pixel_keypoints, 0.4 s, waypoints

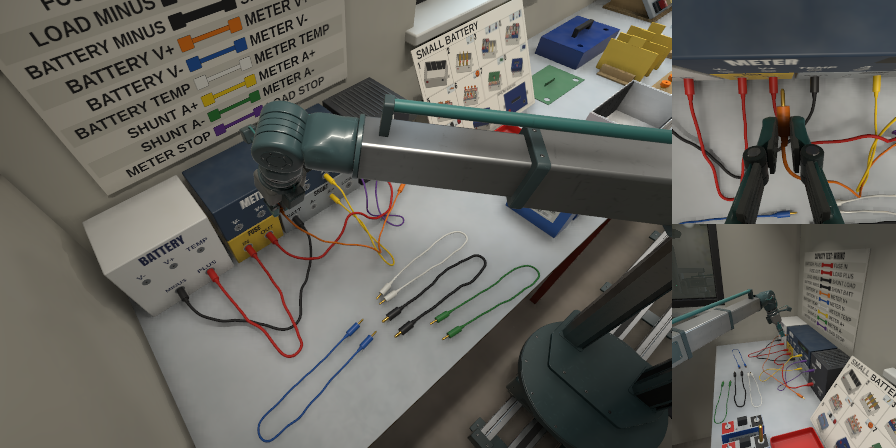R -108 -35 683, -16 34 93, 77 -54 34, 11. Base. Camera 700, -6 -60 -80

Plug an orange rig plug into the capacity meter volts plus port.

R434461579430501570438494564 B500500500
